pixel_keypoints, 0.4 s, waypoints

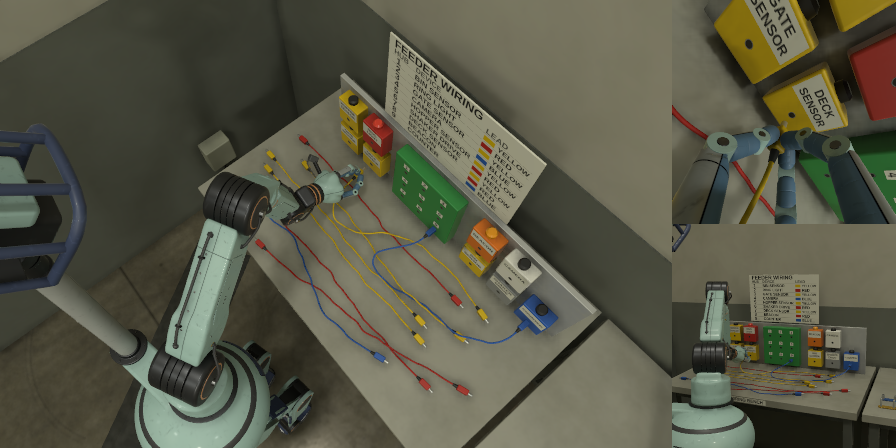R 59 -145 1449, 73 -40 55, 67 31 -67, 5, tips 0 -14 146, 4 3 142, -10 9 146. Base. Camera 1343, -5 -40 -92

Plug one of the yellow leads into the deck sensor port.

R489444501518422498523424502t500511494i494496495m513487491
